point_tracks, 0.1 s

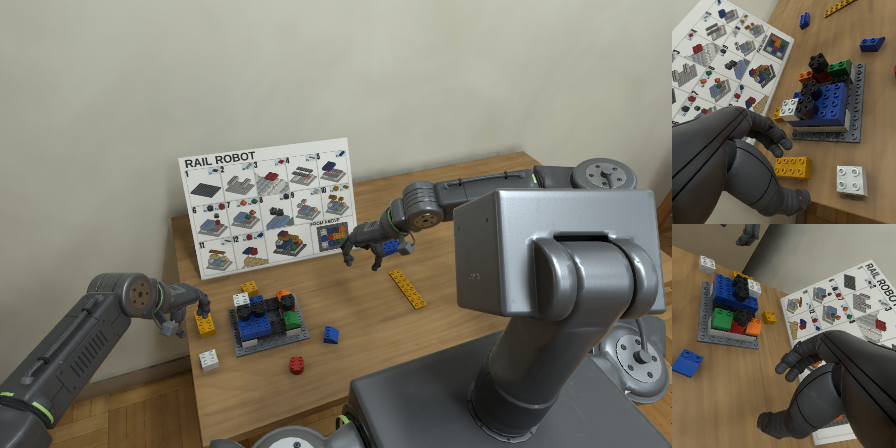R 57 83 890, -4 76 65, -94 -24 23, 41, tips 13 13 105, 20 66 105, 5 67 105, -8 34 55, -18 33 50. L -280 192 809, -4 77 64, -45 56 -70, 42, tips 12 -12 104, 20 -66 105, 6 -67 106, -9 -34 55, -18 -32 50. Base. Camera 789, 4 -76 -64
0: (366.2, 218.8, 0.813)
1: (375.3, 265.8, 0.883)
2: (347.9, 258.2, 0.897)
3: (0.013, 0.013, 0.105)
4: (0.020, 0.066, 0.105)
5: (0.005, 0.067, 0.105)
6: (-0.008, 0.034, 0.055)
7: (-0.018, 0.033, 0.050)
10: (178.7, 279.6, 0.732)
11: (179.9, 333.5, 0.787)
12: (201.9, 310.4, 0.831)
13: (0.012, -0.012, 0.104)
14: (0.020, -0.066, 0.105)
15: (0.006, -0.067, 0.106)
16: (-0.009, -0.034, 0.055)
17: (-0.018, -0.032, 0.050)
base: (0.000, 0.000, 0.000)

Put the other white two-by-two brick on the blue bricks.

0: (366.4, 218.9, 0.812)
1: (375.3, 265.9, 0.883)
2: (347.9, 258.3, 0.897)
4: (0.019, 0.066, 0.105)
7: (-0.018, 0.033, 0.049)
10: (182.3, 287.1, 0.736)
11: (186.1, 341.5, 0.789)
12: (201.7, 315.3, 0.837)
13: (0.013, -0.012, 0.104)
14: (0.020, -0.067, 0.105)
17: (-0.017, -0.032, 0.050)
